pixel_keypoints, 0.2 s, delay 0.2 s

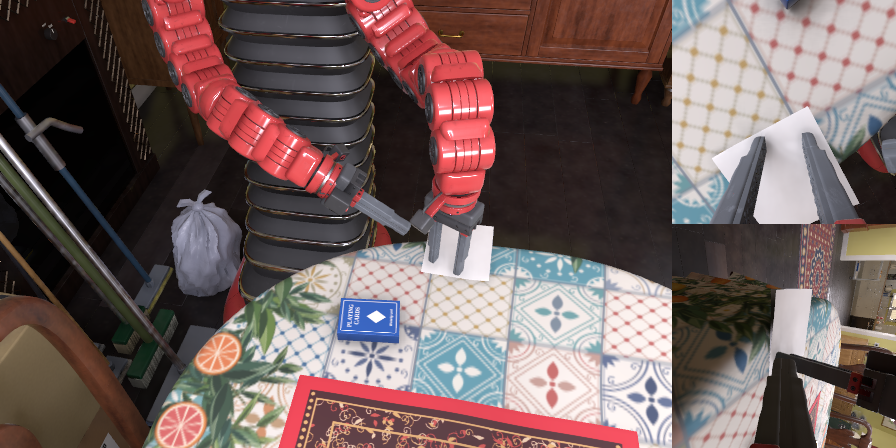R 111 4 945, 84 52 13, 43 -52 -74, 0. L 183 61 929, 5 71 71, -78 -41 47, 35. Camera 717, -5 -71 -70

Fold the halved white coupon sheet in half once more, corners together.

R528500465586556472593547472 L615480504593546505624571503
